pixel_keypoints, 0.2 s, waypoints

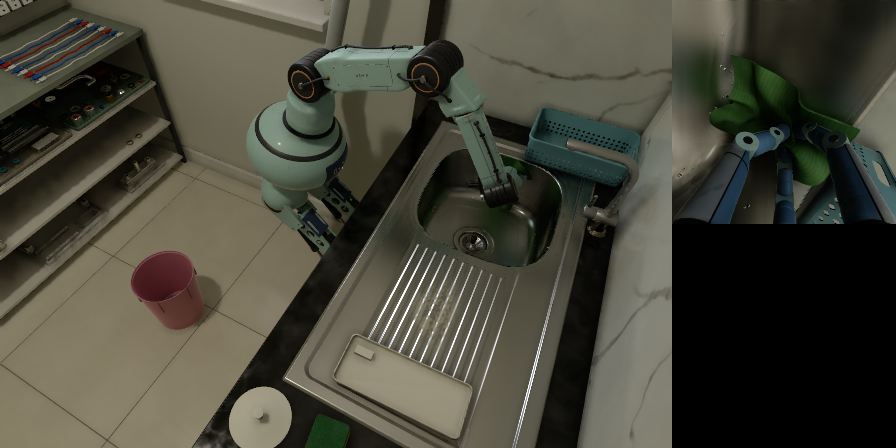R 515 -141 1335, 40 -24 89, 39 -83 -40, 6, tips 0 0 146, 8 13 147, -14 10 142. Base. Camera 1714, -1 -64 -77

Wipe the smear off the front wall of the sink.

R675442495674441496681426494t500523484i473475476m514491491 B500500500
